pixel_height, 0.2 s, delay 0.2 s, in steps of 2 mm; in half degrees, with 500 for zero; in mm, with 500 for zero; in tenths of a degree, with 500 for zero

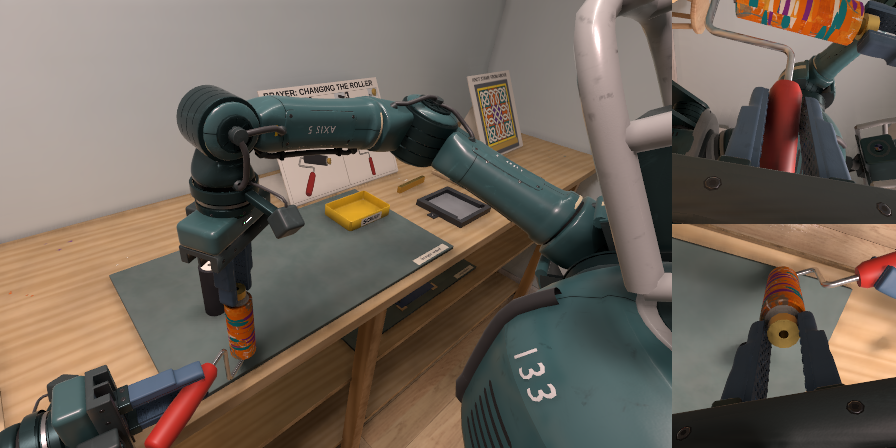R -103 328 347, 0 100 -1, -35 -1 -94, 22. L -136 397 259, 86 -2 52, -3 -100 1, 24. Base. Camera 1301, 4 54 84, 100 -7 0

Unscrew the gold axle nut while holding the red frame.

R235286486500451500510 L193381452500500499485
